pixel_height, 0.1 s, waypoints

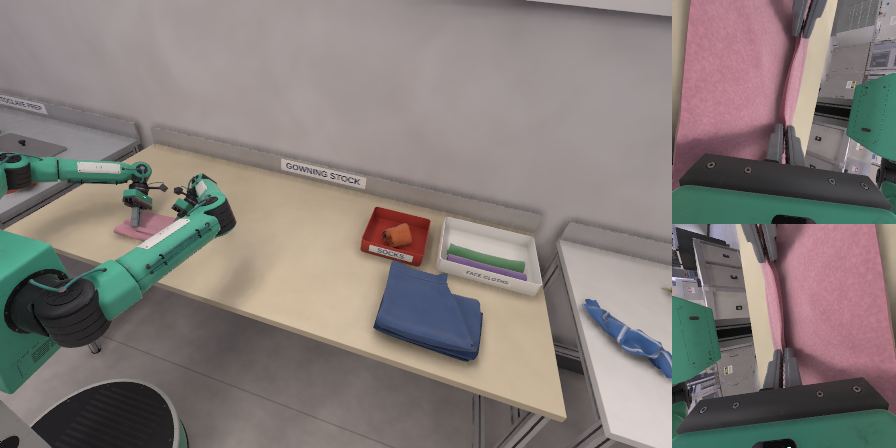R -542 872 997, -47 58 -67, 14 79 60, 4. L -686 872 1031, 11 58 -81, -15 -79 -59, 5. Base. Camera 901, 4 62 78, 100 -7 0

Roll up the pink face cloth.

R170233026500500500499 L134225026500500499495 B500500500
